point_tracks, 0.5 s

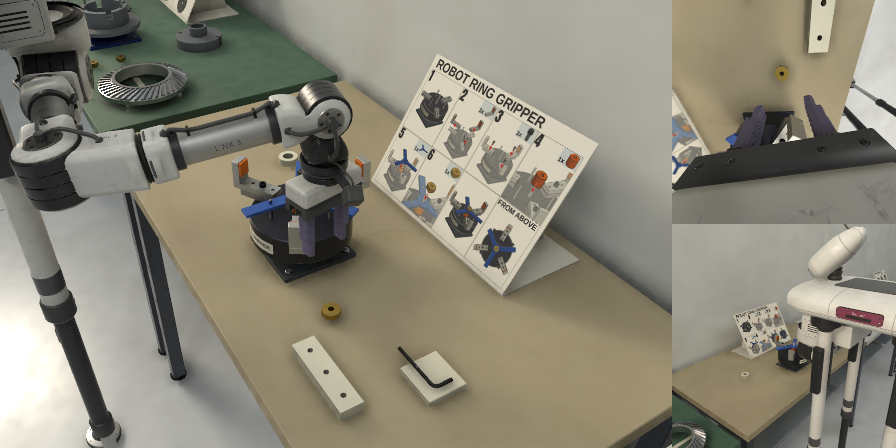R -18 23 1021, -1 80 60, -74 40 -54, 54. Base. Camera 796, 1 -80 -61
0: (323.2, 173.2, 0.949)
1: (341.1, 228.4, 1.041)
2: (305.3, 248.0, 1.001)
base: (0.000, 0.000, 0.000)

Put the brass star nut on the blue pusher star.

0: (325.1, 234.7, 0.997)
1: (341.5, 282.0, 1.090)
2: (309.2, 304.0, 1.047)
